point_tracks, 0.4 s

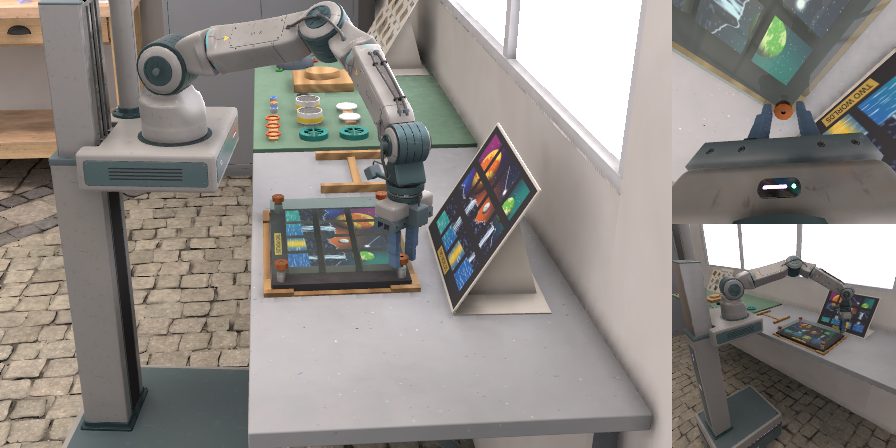R 123 61 1712, 0 91 41, 70 -29 65, 34. Base. Camera 822, 0 -91 -41
0: (403.6, 196.4, 1.662)
1: (391.6, 260.6, 1.694)
2: (410.9, 251.5, 1.729)
base: (0.000, 0.000, 0.000)

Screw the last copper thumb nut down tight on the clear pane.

0: (403.1, 195.5, 1.663)
1: (403.3, 261.5, 1.688)
2: (398.8, 248.6, 1.737)
